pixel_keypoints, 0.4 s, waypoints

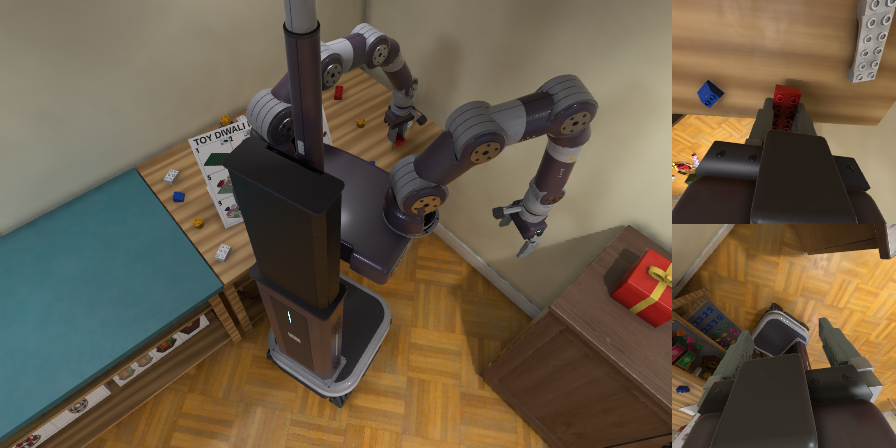R 496 39 1192, -1 55 84, 26 81 -53, 94. L 213 -309 1502, 1 55 84, 83 -47 30, 31. Base. Camera 1148, 0 -55 -83

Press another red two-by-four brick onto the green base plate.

R692483500666495500685545500 L560328488559366486554370491 B500500500
